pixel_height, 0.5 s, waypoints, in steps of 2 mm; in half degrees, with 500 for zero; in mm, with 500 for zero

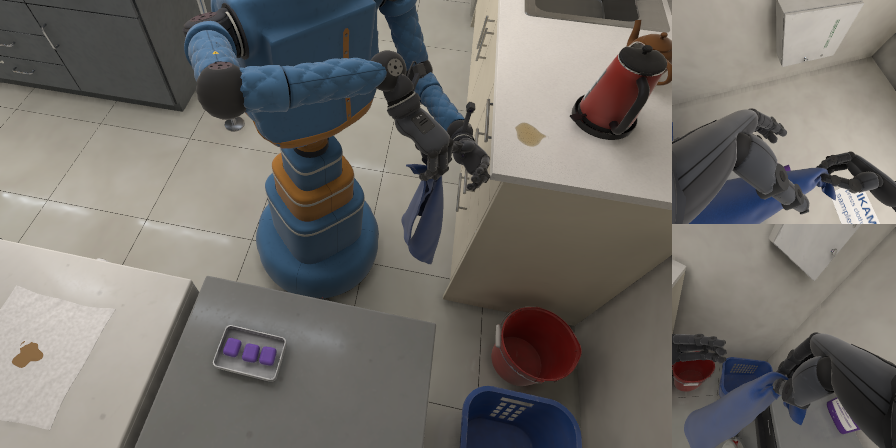R 195 718 586, 11 99 -13, 66 -17 -73, 0, tips 21 43 121, 25 60 126, 6 56 125, -13 49 121. L 287 799 670, -65 -46 -60, -67 -1 74, 89, tips 17 6 124, 28 -99 125, 6 -100 125, -17 -100 121. Camera 1888, -1 85 53, 100 1 0

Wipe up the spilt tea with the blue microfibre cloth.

R430166585500500500500t500524488i498477491m500489494r500501500 L447169550500500500501t500500500i500500500m500499500r500500500
